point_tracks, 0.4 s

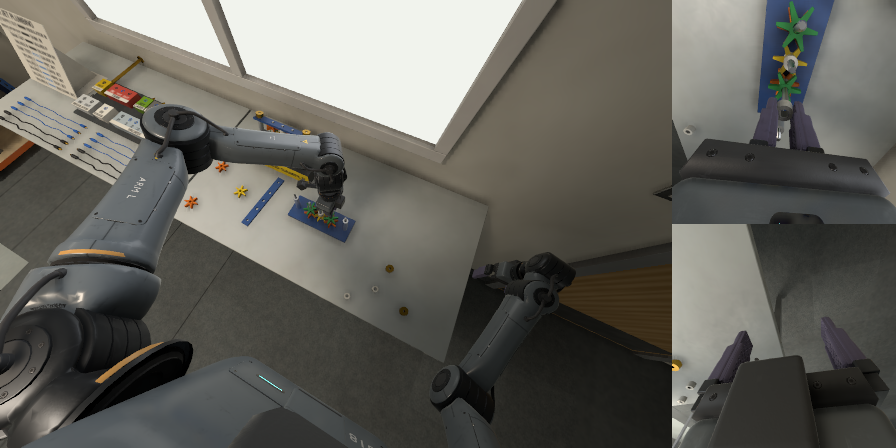R 510 187 730, 0 36 93, 89 43 -17, 94. L -19 -48 785, 0 36 93, 45 -83 32, 20. Base. Head 28 69. Camera 849, 0 -36 -93
0: (519.7, 275.0, 0.618)
1: (474.1, 272.2, 0.739)
2: (509.2, 288.8, 0.720)
10: (328.7, 192.5, 0.673)
11: (332.3, 204.5, 0.791)
12: (327.1, 213.8, 0.778)
base: (0.000, 0.000, 0.000)
head: (0.482, 1.200)

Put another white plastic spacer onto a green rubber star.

0: (519.7, 275.2, 0.618)
1: (474.1, 272.3, 0.739)
2: (509.2, 288.9, 0.720)
10: (328.8, 193.0, 0.677)
11: (332.1, 205.3, 0.795)
12: (327.4, 213.7, 0.783)
